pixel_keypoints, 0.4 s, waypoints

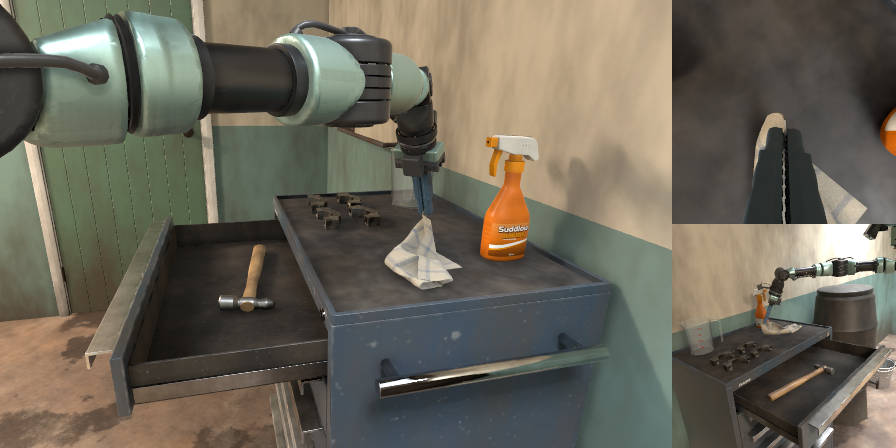R 173 -32 831, 22 77 60, 84 16 -51, 2. Camera 405, 2 -95 -30

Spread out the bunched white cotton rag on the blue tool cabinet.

R575432542581496549589497553
